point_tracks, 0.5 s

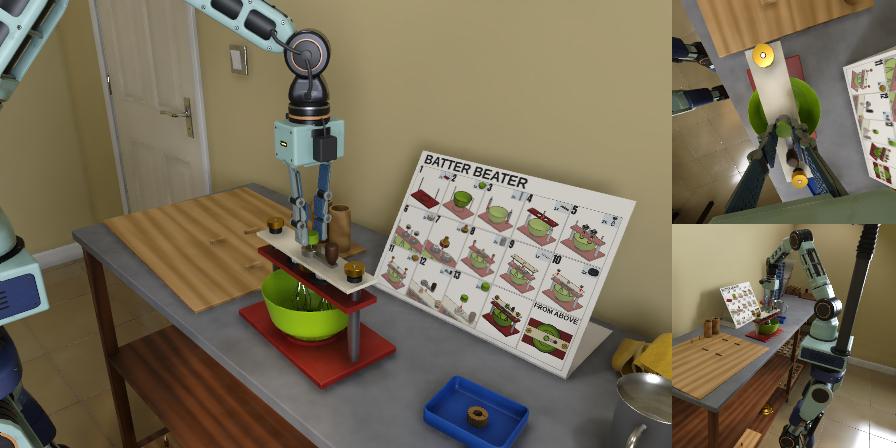R -42 9 885, -1 92 39, 79 -23 56, 24. Base. Camera 559, 0 -92 -39
0: (309.0, 158.3, 0.838)
1: (298.9, 231.4, 0.872)
2: (320.7, 225.0, 0.897)
base: (0.000, 0.000, 0.000)

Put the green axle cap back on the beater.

0: (309.1, 165.3, 0.842)
1: (304.8, 236.1, 0.883)
2: (315.4, 232.9, 0.895)
